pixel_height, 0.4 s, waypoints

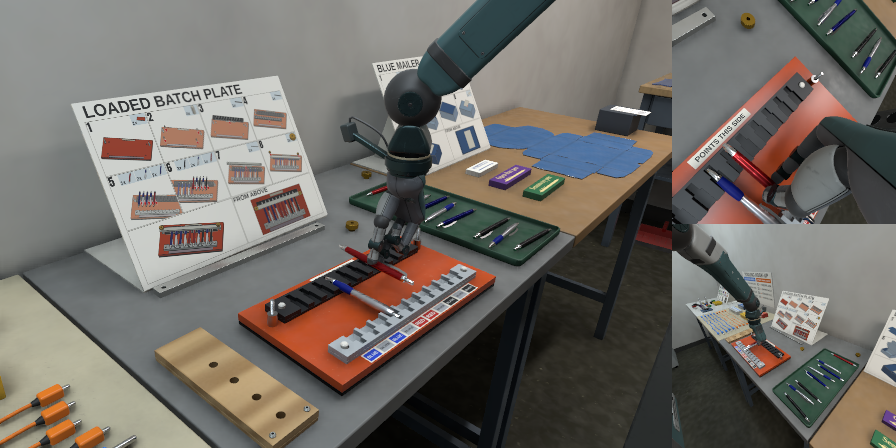R 83 382 702, -39 81 -44, 57 59 58, 1, tips 16 33 125, 17 53 126, 7 43 68. Base. Camera 460, 2 42 91, 100 -5 0

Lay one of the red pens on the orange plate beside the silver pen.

R377270064500497500499t500507498i500499499m500500500 B500500500
